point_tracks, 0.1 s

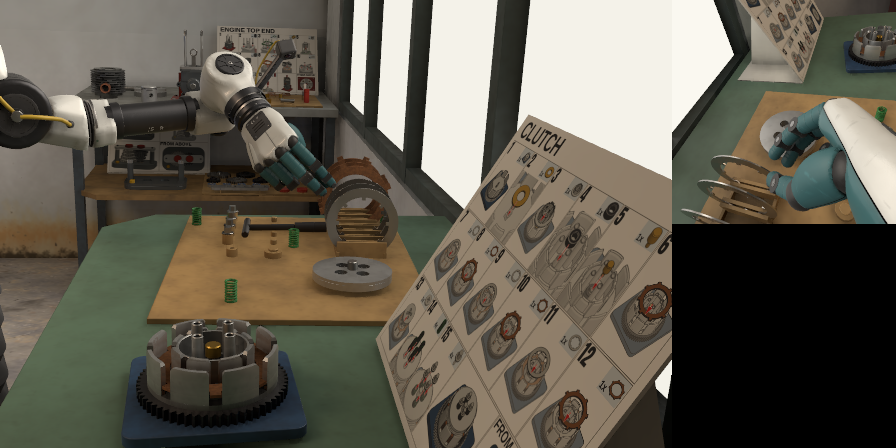R -19 -61 1133, 67 70 24, 5 28 -96, 10, tips 15 34 124, 24 59 125, 6 60 125, -10 40 66, -22 39 59. Base. Camera 1175, 4 -96 -28
0: (264.2, 120.3, 1.104)
1: (321.5, 178.6, 1.148)
2: (322.3, 183.4, 1.119)
3: (0.015, 0.034, 0.124)
4: (0.024, 0.059, 0.125)
5: (0.006, 0.060, 0.125)
6: (-0.010, 0.040, 0.066)
7: (-0.022, 0.039, 0.059)
base: (0.000, 0.000, 0.000)

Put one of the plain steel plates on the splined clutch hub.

0: (271.9, 130.7, 1.107)
1: (329.3, 187.7, 1.152)
2: (330.5, 193.0, 1.121)
3: (0.015, 0.033, 0.124)
4: (0.024, 0.060, 0.125)
5: (0.006, 0.061, 0.125)
